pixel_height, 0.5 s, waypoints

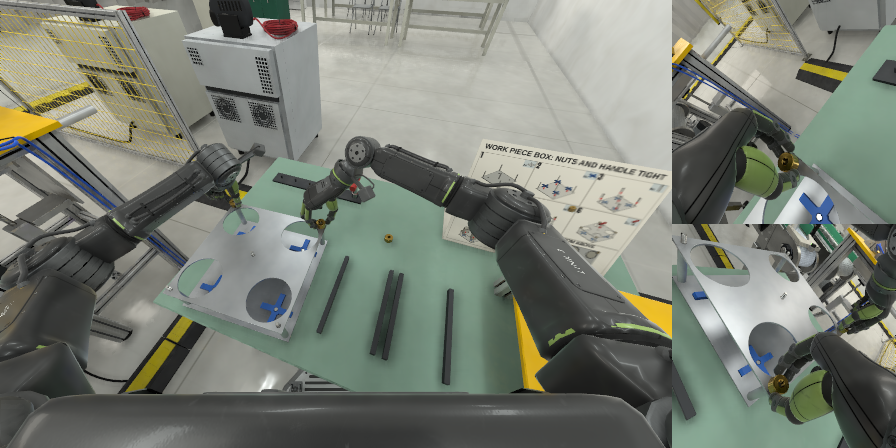R -41 482 386, -1 100 -1, -98 -1 -20, 21, tips 15 29 124, 24 65 125, 6 64 125, -10 40 66, -21 39 59. L -302 481 466, 1 100 2, 74 0 -68, 21, tips 15 -28 125, 24 -64 126, 6 -64 126, -10 -40 66, -21 -39 59. Base. Head 0 52. Camera 591, 0 79 62, 100 0 0

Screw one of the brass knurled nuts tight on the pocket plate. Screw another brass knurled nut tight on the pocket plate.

R320221110500581499481t503523492i498489497m500489496r500501498l500501498 L233200111500593501480t500485496i499509497m500507497r500500495l501499496 B500500500
